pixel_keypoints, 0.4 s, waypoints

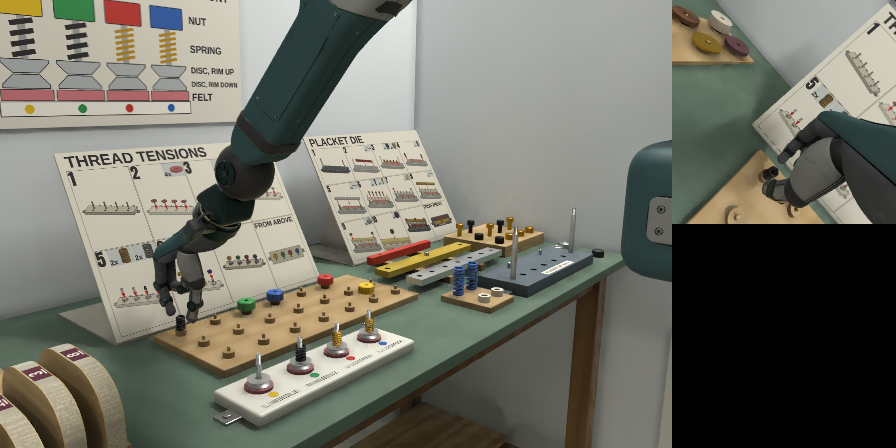R -222 122 856, -1 98 21, -84 -13 53, 15, tips 15 26 125, 15 68 125, 6 43 74. Camera 341, 0 -98 -20

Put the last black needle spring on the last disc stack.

R341518502355644501336635504t500499499i500500500m500500500
